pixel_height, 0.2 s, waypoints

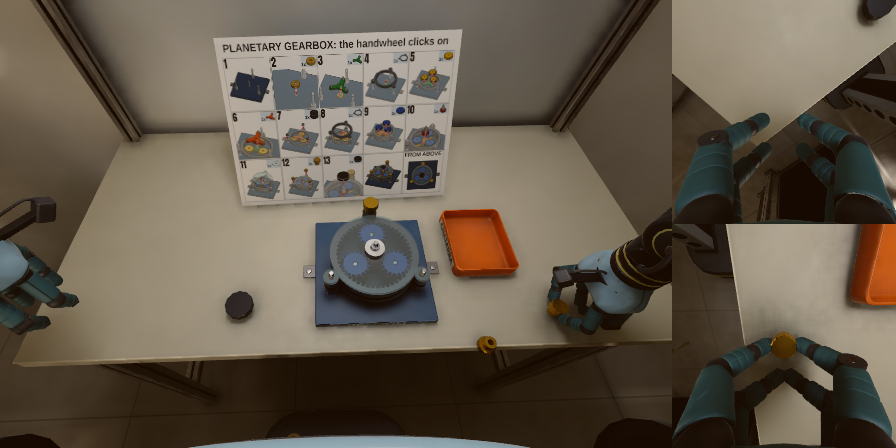R 378 509 187, 0 100 1, -3 -1 100, 20, tips 18 -18 130, 19 18 131, -19 6 127, -19 -6 127. L -375 404 158, 0 100 0, 77 0 -64, 28, tips 19 22 131, 19 -23 131, -19 -22 131, -19 21 131. Base. Head -1 56. Camera 538, 0 83 56, 100 0 0

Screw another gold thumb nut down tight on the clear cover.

R572294066499500500485t500512495i500481492m500494498r500506498 L045299135500500500501t500501500i500500500m500500500r500500500 B499501499
